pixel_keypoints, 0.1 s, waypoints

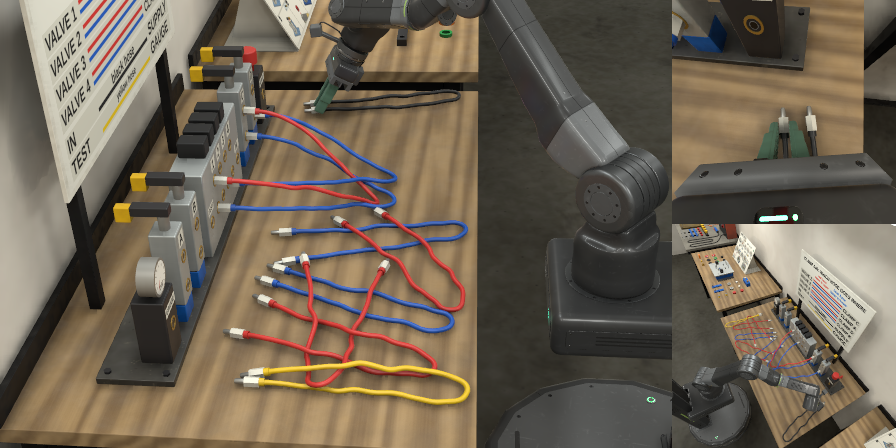R -33 -256 2241, -47 76 44, -9 -54 84, 15. Base. Camera 1025, -5 -84 -54

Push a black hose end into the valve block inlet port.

R509230491483302494482297489 B500500500
